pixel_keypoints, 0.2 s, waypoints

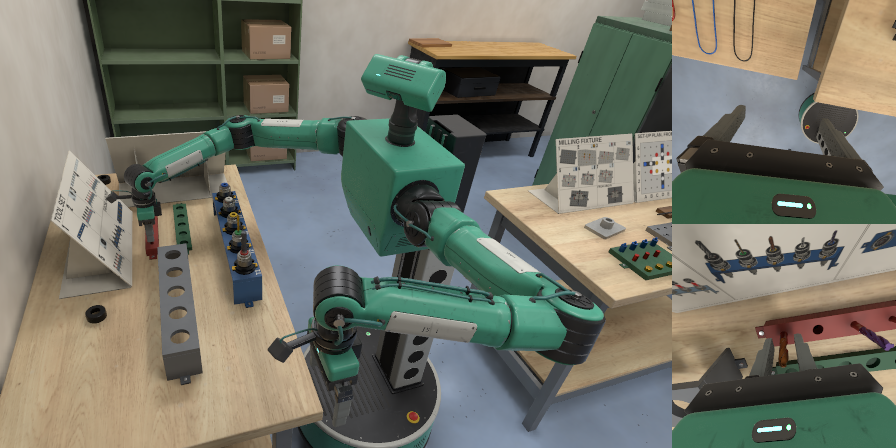R -605 35 1462, -8 83 56, -34 -55 76, 30. L -15 277 760, -9 82 56, -34 -55 76, 110. Base. Camera 960, 9 -83 -56

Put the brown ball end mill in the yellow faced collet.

R309468500315517508315512492 L496670500478698500504793500 B500500500
